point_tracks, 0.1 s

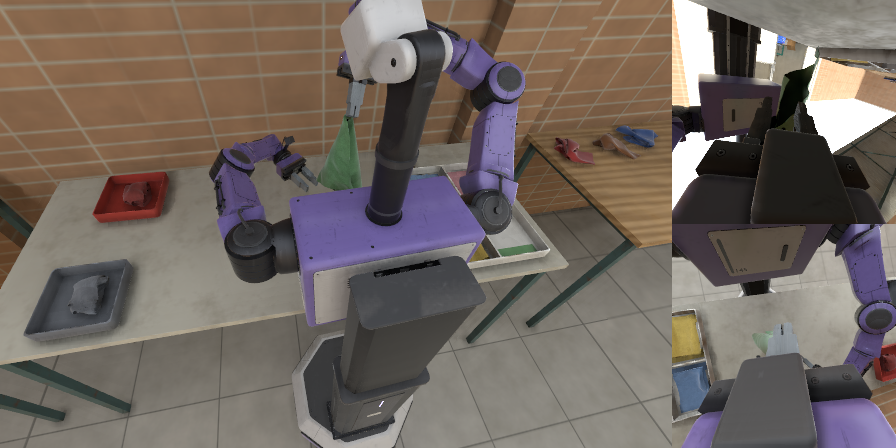R 40 -267 737, -17 96 21, -94 -9 -33, 2. L -87 -134 1044, 70 66 -28, 70 -53 48, 34. Base. Camera 1667, 3 -65 -76
0: (361.0, 56.5, 0.712)
1: (356.0, 111.7, 0.741)
2: (347.5, 109.8, 0.734)
10: (285.9, 161.5, 1.077)
11: (314.9, 179.5, 1.057)
12: (303.2, 186.9, 1.031)
base: (0.000, 0.000, 0.000)

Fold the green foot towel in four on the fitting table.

0: (361.0, 56.5, 0.712)
1: (355.6, 111.6, 0.741)
2: (347.8, 109.8, 0.734)
10: (285.9, 161.6, 1.077)
11: (315.0, 179.5, 1.056)
12: (303.2, 186.9, 1.030)
